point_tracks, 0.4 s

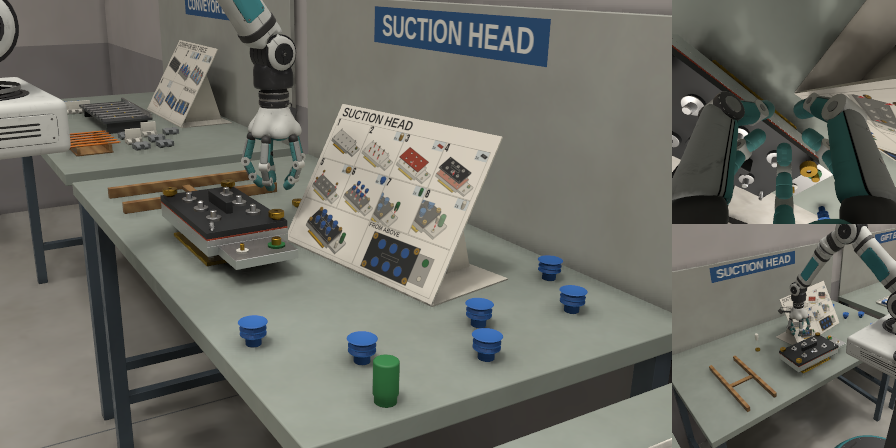R -121 -88 1550, 0 95 30, 33 29 -90, 42, tips 0 -30 147, 28 -9 147, 17 23 147, -17 23 147, -28 -9 146. Base. Camera 526, 0 -95 -31
0: (273.5, 119.9, 1.514)
1: (270.9, 175.7, 1.578)
2: (278.9, 183.0, 1.522)
3: (0.000, -0.030, 0.147)
4: (0.028, -0.009, 0.147)
5: (0.017, 0.023, 0.147)
6: (-0.017, 0.023, 0.147)
7: (-0.028, -0.009, 0.146)
base: (0.000, 0.000, 0.000)

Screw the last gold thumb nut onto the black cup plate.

0: (280.5, 121.4, 1.628)
1: (277.8, 173.2, 1.693)
2: (285.5, 180.1, 1.637)
4: (0.028, -0.008, 0.147)
5: (0.017, 0.024, 0.147)
6: (-0.017, 0.024, 0.147)
7: (-0.028, -0.010, 0.147)
